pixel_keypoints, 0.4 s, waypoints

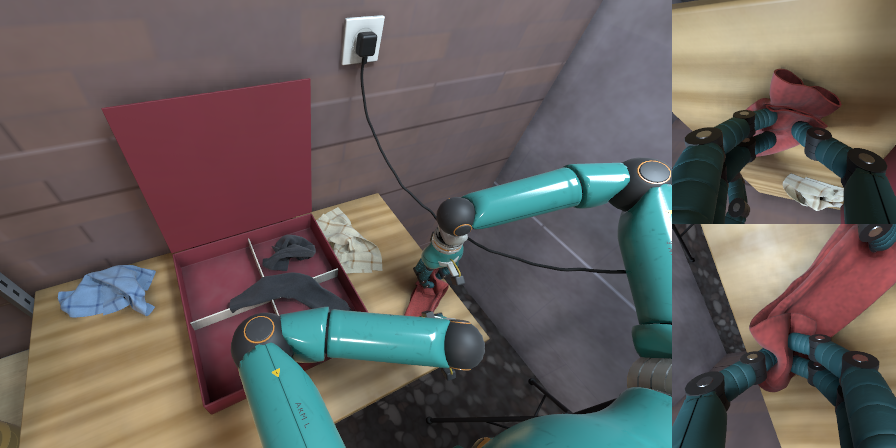R 236 132 793, 5 63 78, -96 24 -13, 5, tips 0 -12 145, 12 10 146, -12 10 146. L 180 229 730, -4 19 98, -96 26 -9, 12, tips 0 15 145, 12 -14 147, -12 -14 146. Base. Camera 1447, 8 -65 -75

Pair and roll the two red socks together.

R607539480598577486592582484t500508497i500494498m500494498 L597662502570656501587648502t500501501i500499500m500500500
